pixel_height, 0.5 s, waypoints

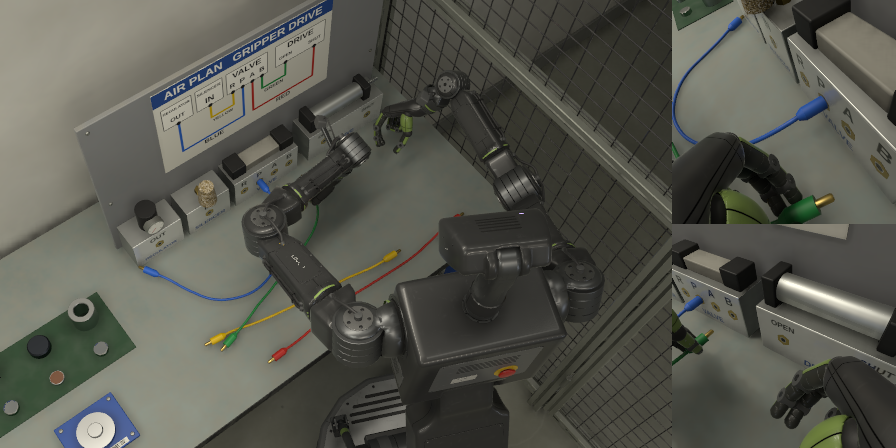R 243 1741 1178, -19 81 -56, -80 20 56, 30, tips 15 25 124, 24 70 125, 6 70 125, -10 40 66, -21 39 59. L 52 1798 1082, 2 94 34, 81 -21 54, 11, tips 15 -32 124, 24 -59 125, 6 -58 125, -10 -43 56, -22 -42 51. Base. Camera 1856, 6 88 48, 100 -6 0

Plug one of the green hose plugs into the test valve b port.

R388144114500500500501t500500500i500500500m500500500r500500499l500500500 L304183051499485498489t502489497i499506498m500505498r500500500l500500500 B500500500
